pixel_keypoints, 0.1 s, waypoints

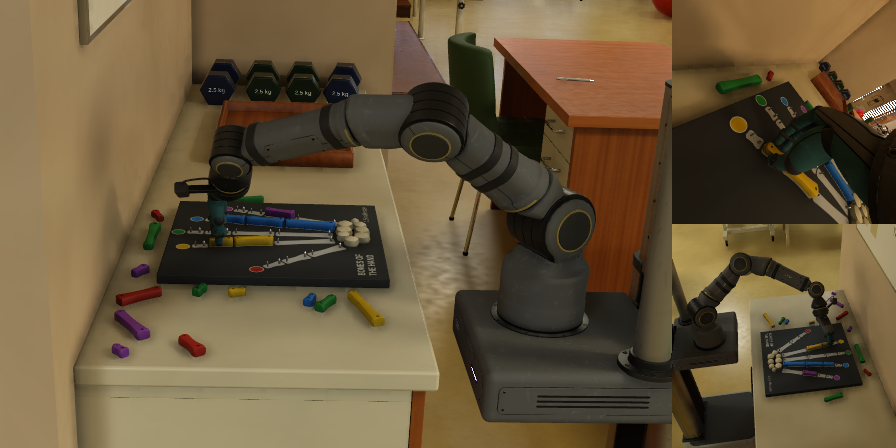R -194 18 1699, -5 91 42, -18 -42 89, 15, tips 13 25 105, 18 52 105, 3 53 105. Base. Camera 658, 4 -93 -35

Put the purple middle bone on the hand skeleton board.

R383398496384507494381491499t500496500i500506500m500505500 B501501500
